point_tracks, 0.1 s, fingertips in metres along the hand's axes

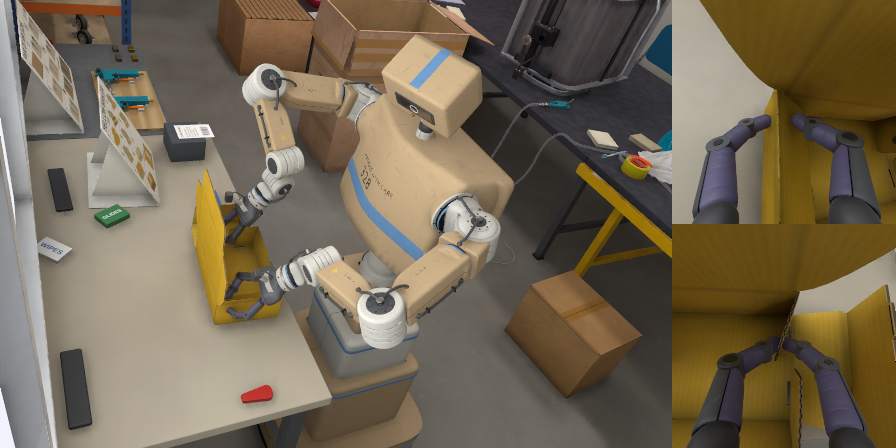R -315 38 1592, -71 64 28, -33 -66 68, 0, tips 0 -10 146, 0 3 146. L -254 186 1416, -88 38 29, -24 -87 43, 20, tips 0 16 141, 0 -21 143. Base. Camera 1942, 21 -75 -62
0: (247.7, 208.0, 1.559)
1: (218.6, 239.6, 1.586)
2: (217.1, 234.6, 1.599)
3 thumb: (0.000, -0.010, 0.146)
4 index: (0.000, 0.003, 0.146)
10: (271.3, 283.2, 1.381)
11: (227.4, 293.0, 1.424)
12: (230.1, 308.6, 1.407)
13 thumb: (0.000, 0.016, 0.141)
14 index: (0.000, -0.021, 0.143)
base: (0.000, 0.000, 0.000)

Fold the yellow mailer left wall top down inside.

0: (247.5, 209.3, 1.561)
1: (218.7, 241.1, 1.588)
2: (217.2, 236.1, 1.601)
3 thumb: (0.000, 0.018, 0.129)
4 index: (0.000, -0.036, 0.116)
10: (269.7, 280.8, 1.394)
11: (227.7, 298.7, 1.429)
12: (229.2, 305.9, 1.419)
13 thumb: (0.000, 0.008, 0.141)
14 index: (0.000, -0.005, 0.139)
